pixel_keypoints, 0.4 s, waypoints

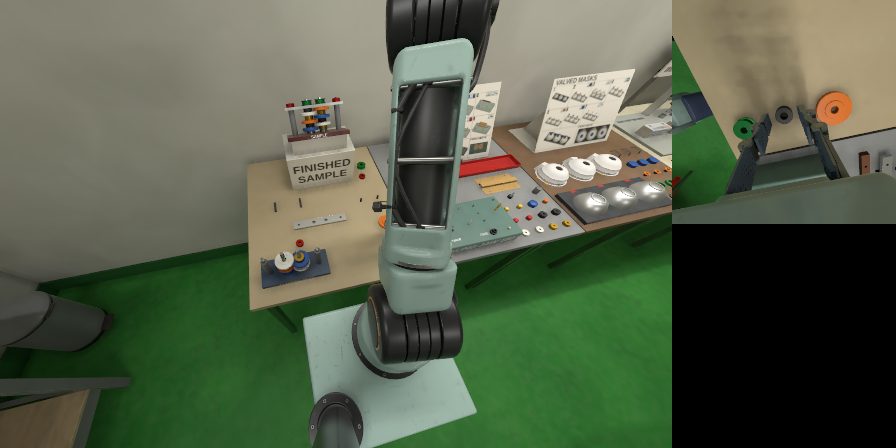R 198 47 779, -1 57 82, -23 -80 55, 48. Base. Camera 704, 0 -56 -83

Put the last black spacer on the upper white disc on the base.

R563490507559532506552508506 B500500500
